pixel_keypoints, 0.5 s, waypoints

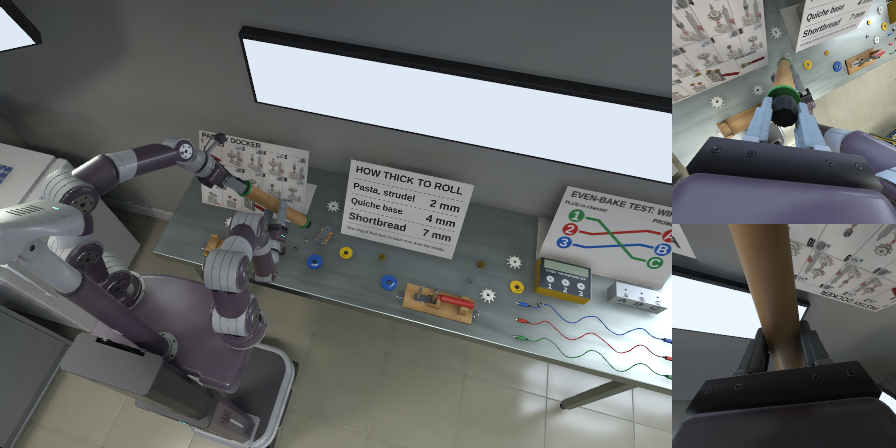R -196 -60 1465, 12 -95 30, -85 6 52, 44. L -292 -117 1315, 51 32 80, 61 52 -60, 34. Base. Camera 1474, -2 -51 -86

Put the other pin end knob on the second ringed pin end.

R434523500446470501434471497 L370414496402442504398437489 B500500500
